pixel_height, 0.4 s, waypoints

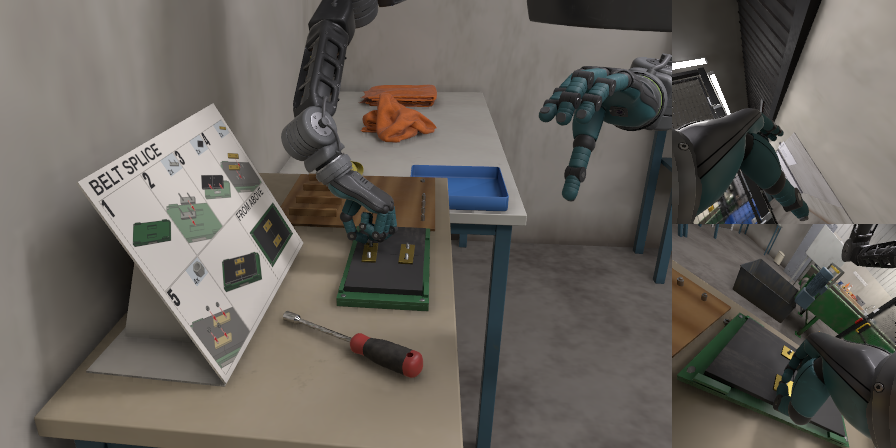R 51 455 965, -1 100 -7, 96 -1 -28, 0, tips 18 34 108, 20 49 103, 7 45 62, -10 43 56. L 223 179 588, -55 57 -61, 38 82 42, 96, tips 15 12 123, 21 -106 124, 4 -106 125, -13 -107 122. Base. Camera 479, -1 39 92, 100 2 0

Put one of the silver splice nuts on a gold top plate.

R368245023498604492501t501509494i500499502m500500502r500499501 L562152299500500500500t500500500i500500500m500500500 B500500500
